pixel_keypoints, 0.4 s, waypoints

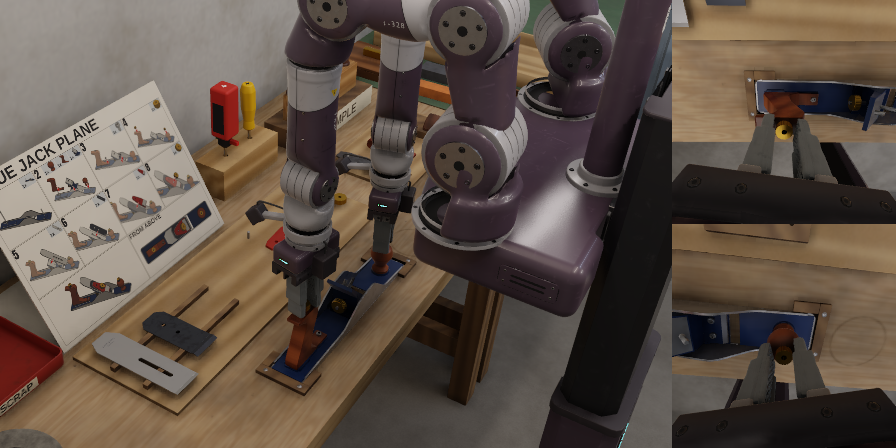R 83 29 1509, -5 80 59, 25 -56 79, 24. L -48 119 1293, -5 80 59, 65 -42 63, 24. Base. Camera 1836, 5 -80 -59

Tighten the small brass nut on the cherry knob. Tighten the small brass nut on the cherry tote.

R551440500544531504547517496 L470522500474607496462621504 B500500500
